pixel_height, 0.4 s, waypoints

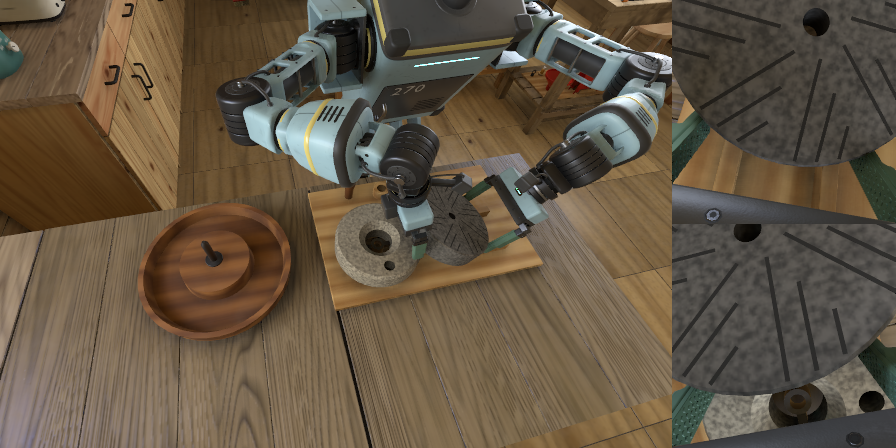R 158 532 340, 21 98 5, 21 1 -98, 110. L 312 563 372, -62 77 -12, -21 -1 98, 110. Base. Camera 634, 3 84 54, 100 -3 0

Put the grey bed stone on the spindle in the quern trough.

R416222107500500497500 L475218082498500506500
